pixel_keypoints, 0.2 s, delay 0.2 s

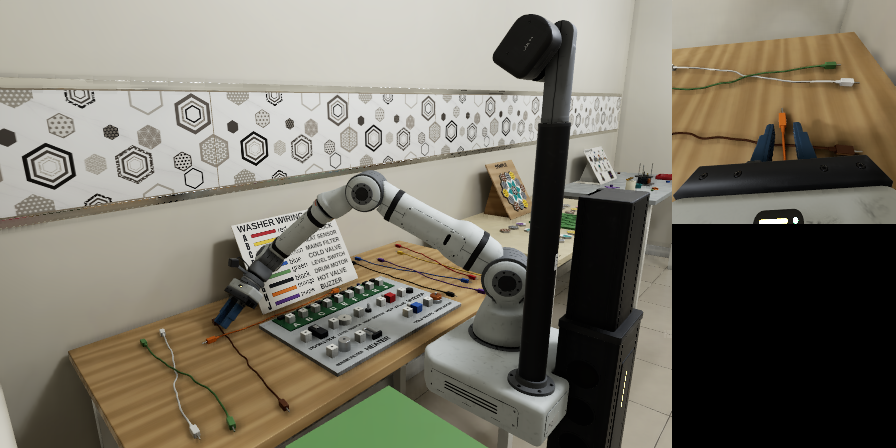R -318 273 1193, -54 77 -34, -68 -16 71, 26. Base. Camera 1415, -3 -97 -25

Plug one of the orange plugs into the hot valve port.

R404610486381668487373659488 B500500500
